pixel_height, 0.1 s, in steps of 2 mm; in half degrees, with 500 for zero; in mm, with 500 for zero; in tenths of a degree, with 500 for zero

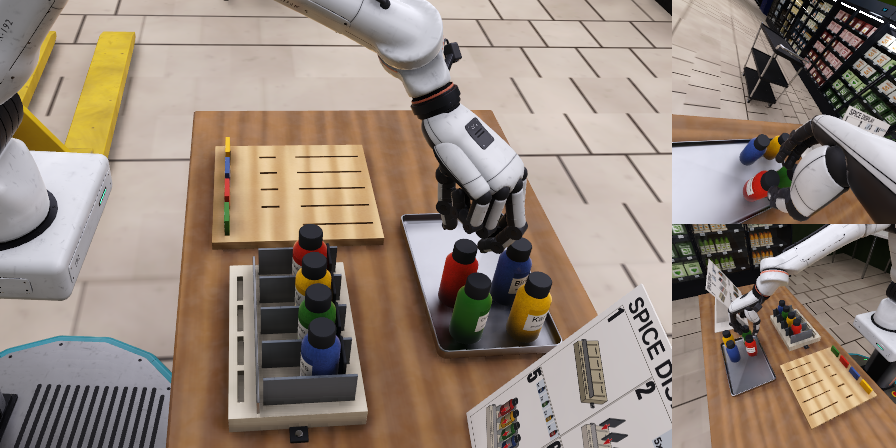R 236 652 767, -1 100 -1, 82 1 -57, 41, tips 21 35 177, 33 97 178, 9 97 178, -14 57 94, -30 55 85. Base. Camera 1644, 4 65 76, 100 -6 0

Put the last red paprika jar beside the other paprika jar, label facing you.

R467237486501500499500t500500500i500500500m500500500r500500499l500500500
